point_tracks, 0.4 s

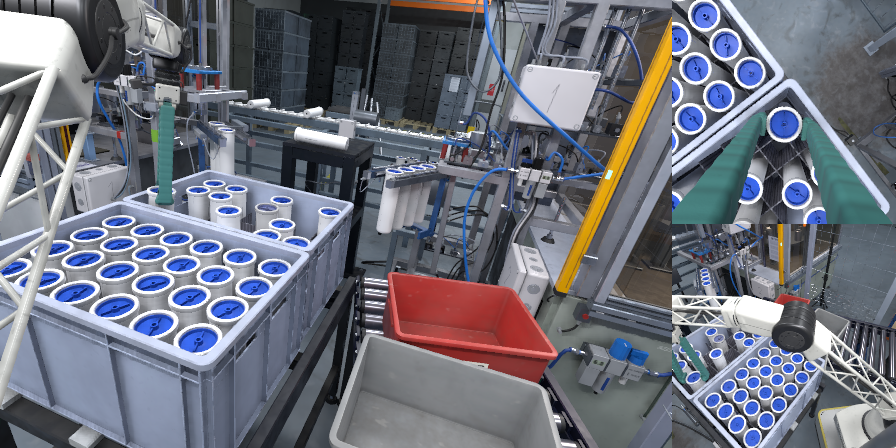R -518 -98 1082, -20 91 36, -44 -41 80, 77. Camera 513, 11 -91 -41
0: (164.2, 151.3, 1.039)
1: (163.8, 196.2, 1.043)
2: (161.9, 185.3, 1.121)

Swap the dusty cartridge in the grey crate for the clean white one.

0: (164.6, 154.6, 1.043)
1: (164.0, 198.6, 1.051)
2: (162.4, 188.8, 1.120)
